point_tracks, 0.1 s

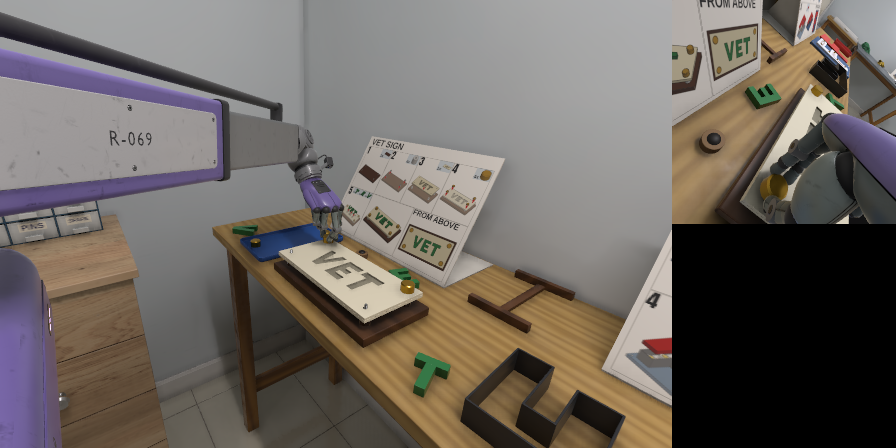R -17 26 824, -2 93 37, 62 30 -72, 18, tips 14 28 122, 23 61 123, 6 61 122, -8 29 64, -17 31 56. Base. Camera 391, 2 -93 -36
0: (328.6, 184.7, 0.780)
1: (323.1, 231.2, 0.838)
2: (332.9, 236.4, 0.810)
3: (0.014, 0.028, 0.122)
4: (0.023, 0.061, 0.123)
5: (0.006, 0.061, 0.122)
6: (-0.008, 0.029, 0.064)
7: (-0.017, 0.031, 0.056)
base: (0.000, 0.000, 0.000)

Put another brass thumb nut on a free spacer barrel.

0: (328.6, 185.0, 0.781)
1: (325.8, 232.7, 0.833)
2: (329.6, 236.1, 0.814)
3: (0.016, 0.037, 0.119)
4: (0.023, 0.057, 0.122)
5: (0.006, 0.058, 0.121)
6: (-0.008, 0.028, 0.064)
7: (-0.016, 0.031, 0.057)
